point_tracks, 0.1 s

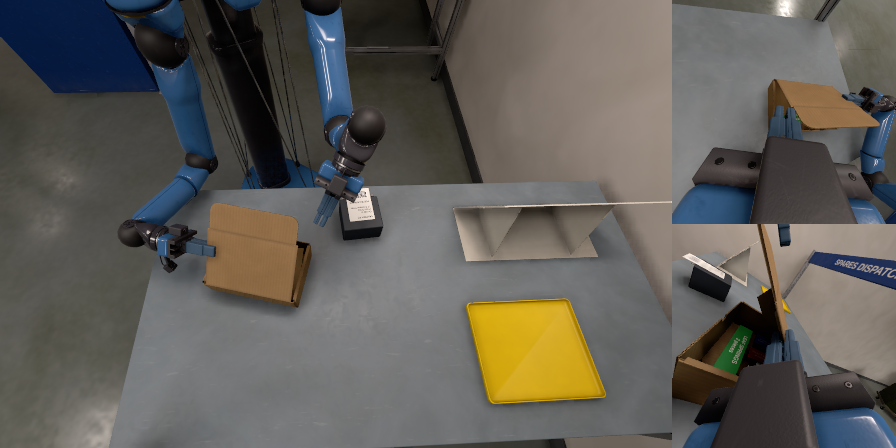R -320 67 798, 98 19 -11, -16 26 -95, 6. L -33 -12 696, -43 83 35, -90 -44 -5, 4. Base. Camera 894, 2 -46 -89
0: (169.1, 239.8, 0.811)
1: (214.3, 247.1, 0.811)
2: (208.8, 250.6, 0.786)
10: (343.4, 170.4, 0.653)
11: (315.4, 215.5, 0.695)
12: (324.9, 220.1, 0.696)
base: (0.000, 0.000, 0.000)

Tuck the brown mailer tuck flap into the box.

0: (169.3, 240.5, 0.814)
1: (214.0, 248.1, 0.811)
2: (208.6, 251.4, 0.787)
10: (329.5, 170.1, 0.657)
11: (301.8, 214.7, 0.698)
12: (312.5, 219.9, 0.700)
